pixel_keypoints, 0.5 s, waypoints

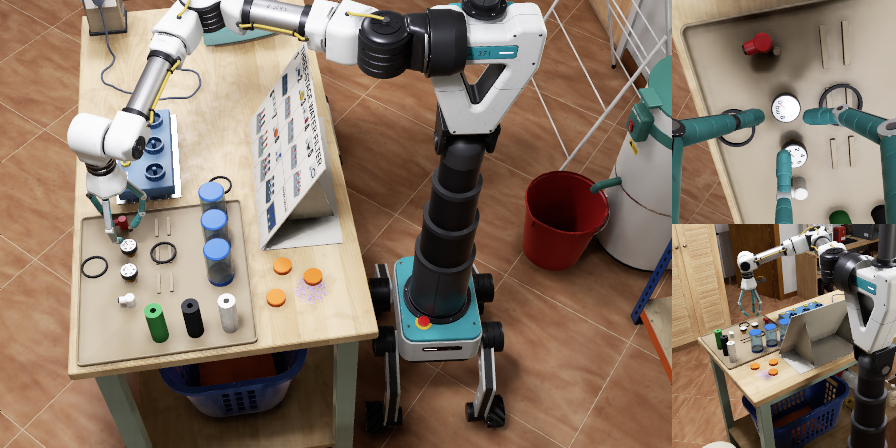R -473 10 1840, -1 62 78, 86 40 -31, 42, tips 0 -28 200, 24 14 199, -24 14 200. Base. Camera 2414, 1 -62 -78

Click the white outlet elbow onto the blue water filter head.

R279541466280582468300599468t500500500i500500500m500500500 B500500500
